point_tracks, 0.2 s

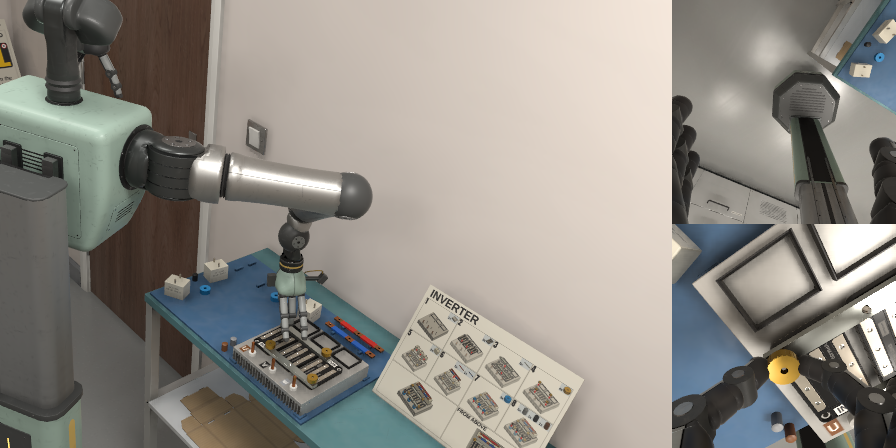R -128 242 1895, -11 91 40, 32 41 -86, 17, tips 0 -19 144, 23 89 139, 0 17 146, -23 87 141. L -614 -351 1865, -14 86 49, 94 28 -22, 126, tips 0 76 145, 23 -74 147, 0 -74 147, -23 -74 147. Base. Camera 1239, 14 -86 -49
0: (289.0, 276.3, 1.848)
1: (283.2, 314.0, 1.911)
2: (287.0, 321.6, 1.879)
3: (0.000, -0.019, 0.144)
4: (0.023, 0.089, 0.139)
5: (0.000, 0.017, 0.146)
6: (-0.023, 0.087, 0.141)
10: (89.9, 36.7, 1.807)
11: (116.2, 90.6, 1.849)
12: (66.1, 76.9, 1.881)
13: (0.000, 0.076, 0.145)
14: (0.023, -0.074, 0.147)
15: (0.000, -0.074, 0.147)
16: (-0.023, -0.074, 0.147)
base: (0.000, 0.000, 0.000)

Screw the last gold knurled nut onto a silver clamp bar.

0: (291.0, 276.4, 1.849)
1: (285.9, 315.7, 1.905)
2: (284.0, 320.0, 1.884)
3: (0.000, -0.002, 0.137)
4: (0.023, 0.083, 0.144)
5: (0.000, -0.009, 0.133)
6: (-0.023, 0.089, 0.139)
10: (89.8, 36.7, 1.806)
11: (116.1, 90.6, 1.848)
12: (66.0, 77.0, 1.881)
